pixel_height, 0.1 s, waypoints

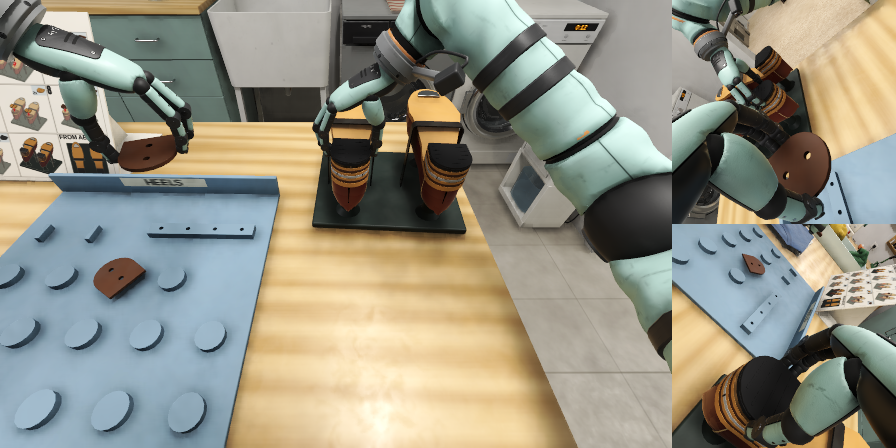R 21 244 370, 0 100 0, -100 0 6, 52, tips 13 6 105, 17 71 105, 3 71 105. L -203 179 274, 0 100 0, -95 0 -31, 55, tips 13 -6 105, 18 -73 105, 4 -74 105. Base. Head 0 29. Camera 399, 0 74 67, 100 0 0

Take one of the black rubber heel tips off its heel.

R349147156501500500497t499499500 L145146220500500500497t500499500i500501500m500501500 B501499500 E497500
